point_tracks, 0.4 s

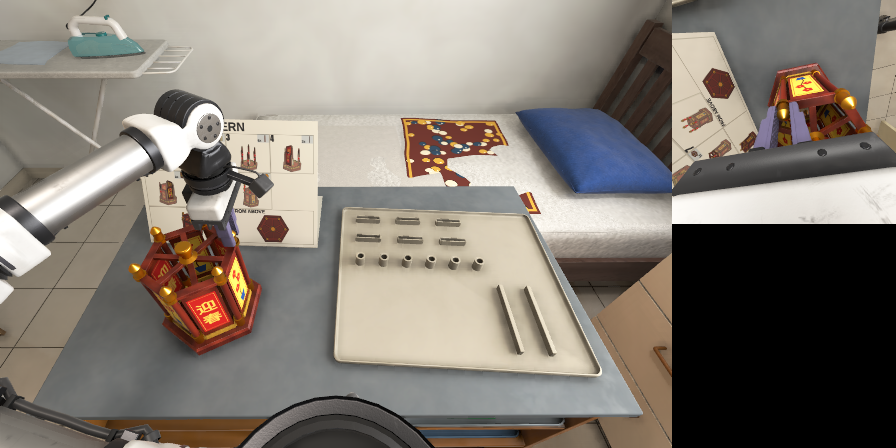R -189 19 587, 0 68 73, -3 73 -68, 17. Base. Head 0 47. Camera 645, 0 -68 -73
0: (211.0, 181.7, 0.500)
1: (231.7, 226.1, 0.600)
2: (226.6, 241.6, 0.575)
base: (0.000, 0.000, 0.000)
head: (0.001, 0.822)

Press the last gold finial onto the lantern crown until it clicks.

0: (211.6, 183.3, 0.502)
1: (233.2, 224.0, 0.608)
2: (226.1, 245.9, 0.573)
